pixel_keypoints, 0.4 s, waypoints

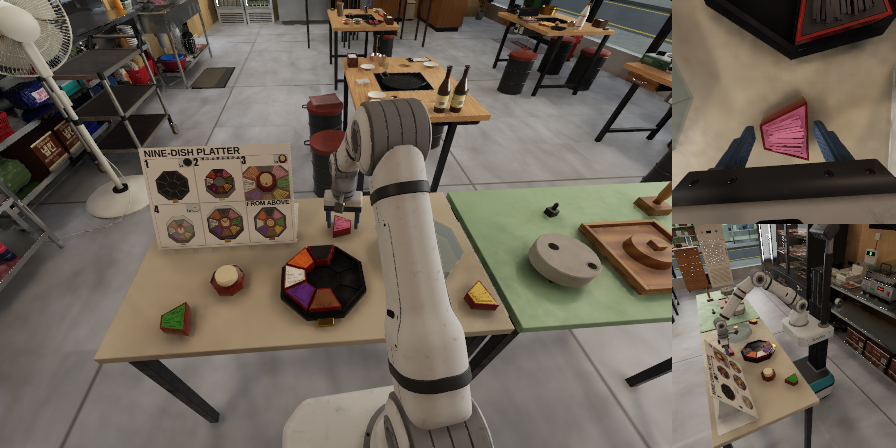R 21 0 930, 0 71 70, -100 -5 5, 74. Base. Camera 1486, 0 -71 -70

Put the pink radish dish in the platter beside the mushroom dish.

R506455499515500500495498498 B500500500
